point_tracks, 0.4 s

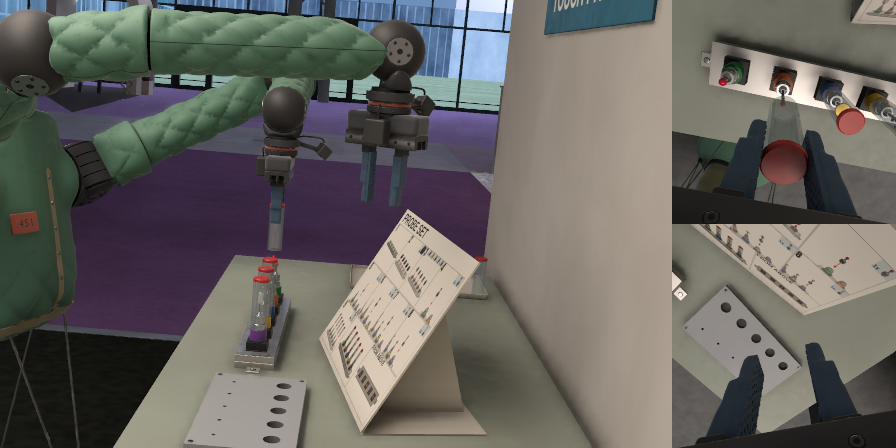R 66 -41 1281, -8 98 19, 87 16 -46, 34. L -116 -17 1718, -8 98 18, -4 18 -98, 28. Base. Camera 1375, 8 -98 -19
0: (387.7, 112.6, 1.258)
1: (364.0, 192.1, 1.293)
2: (397.2, 197.4, 1.269)
10: (280.0, 153.7, 1.696)
11: (274.5, 216.7, 1.694)
12: (277.0, 212.4, 1.742)
base: (0.000, 0.000, 0.000)

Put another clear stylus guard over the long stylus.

0: (387.5, 112.5, 1.258)
1: (363.8, 192.1, 1.293)
2: (397.0, 197.4, 1.268)
10: (279.6, 159.0, 1.699)
11: (274.8, 220.5, 1.711)
12: (275.9, 218.7, 1.731)
